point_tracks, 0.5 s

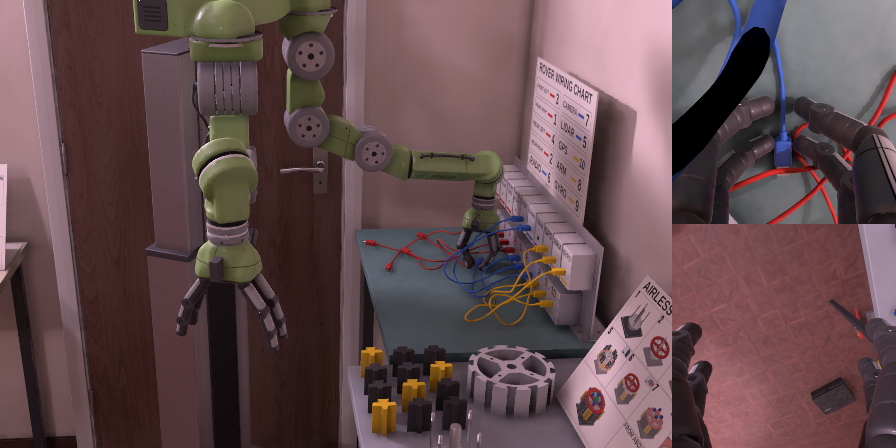R -158 160 1289, -1 93 37, 96 12 -27, 126, tips 18 -74 147, 18 74 147, -18 74 147, -18 -74 147. L 367 100 2219, -5 95 30, -92 -16 36, 14, tips 19 14 147, 18 -16 146, -18 -16 147, -18 16 147. Base. Camera 918, 1 -93 -37
0: (227.7, 256.0, 1.245)
1: (186.7, 321.6, 1.309)
2: (275.9, 335.9, 1.270)
3: (0.018, -0.074, 0.147)
4: (0.018, 0.074, 0.147)
5: (-0.018, 0.074, 0.147)
6: (-0.018, -0.074, 0.147)
10: (480.7, 217.5, 2.184)
11: (469.6, 260.4, 2.225)
12: (482.3, 262.7, 2.213)
13: (0.019, 0.014, 0.147)
14: (0.018, -0.016, 0.146)
15: (-0.018, -0.016, 0.147)
16: (-0.018, 0.016, 0.147)
base: (0.000, 0.000, 0.000)

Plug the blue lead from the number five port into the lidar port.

0: (227.6, 255.9, 1.245)
1: (186.6, 321.5, 1.309)
2: (275.8, 335.8, 1.270)
10: (480.7, 217.7, 2.184)
11: (472.1, 261.0, 2.223)
12: (479.6, 262.4, 2.216)
13: (0.019, 0.000, 0.142)
14: (0.018, 0.001, 0.140)
15: (-0.018, 0.002, 0.140)
16: (-0.018, -0.002, 0.140)
